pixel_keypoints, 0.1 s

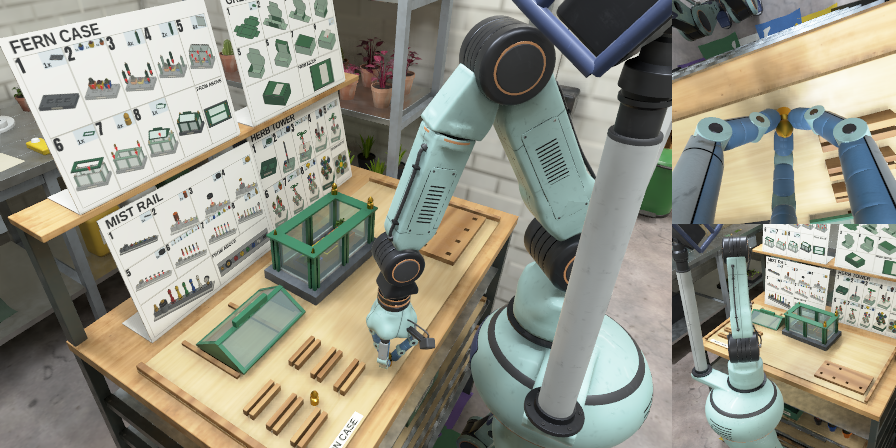R 104 263 965, 0 82 57, -99 8 -12, 9, tips 0 -12 146, 11 6 146, -10 6 146. Base. Camera 810, 0 -82 -57

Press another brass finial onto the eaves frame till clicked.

R549603496550668496540670497t500514492i482489489m519490487 B500500500
